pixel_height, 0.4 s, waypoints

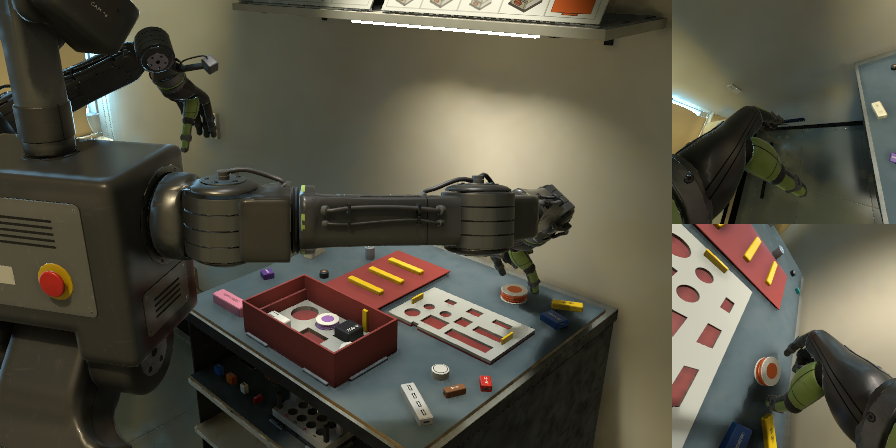R 335 587 1125, 29 94 17, -48 0 88, 48, tips 14 4 124, 15 89 126, 7 44 74, -10 40 66, -21 39 60. L -293 359 1337, 0 100 0, -28 0 -96, 96, tips 15 12 123, 21 -106 124, 4 -106 125, -13 -107 122, -28 -104 102. Base. Camera 640, -1 38 92, 100 2 0

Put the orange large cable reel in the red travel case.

R514283039500501500491t500507501i500496500m500500500r500500500l500499500 L197138281500500500500 B500500500
